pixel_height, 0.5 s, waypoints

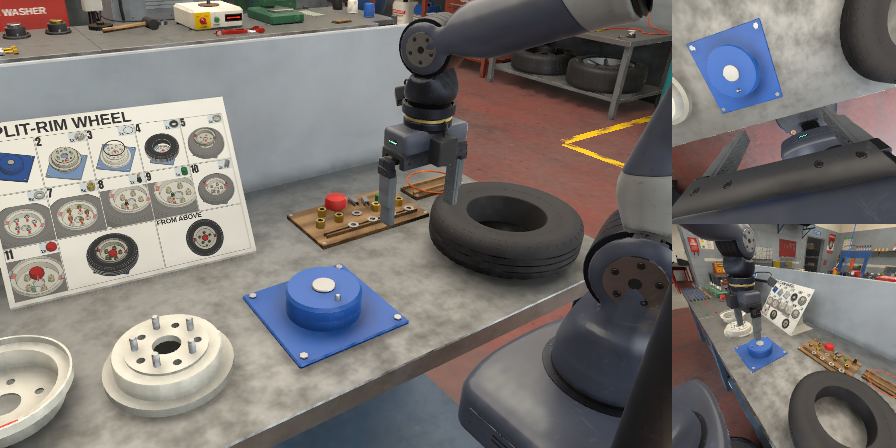R 126 363 723, 1 100 0, 84 -1 55, 107. Base. Camera 573, 1 48 88, 100 -2 0

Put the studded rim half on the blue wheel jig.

R338223191499499501502 B500500500
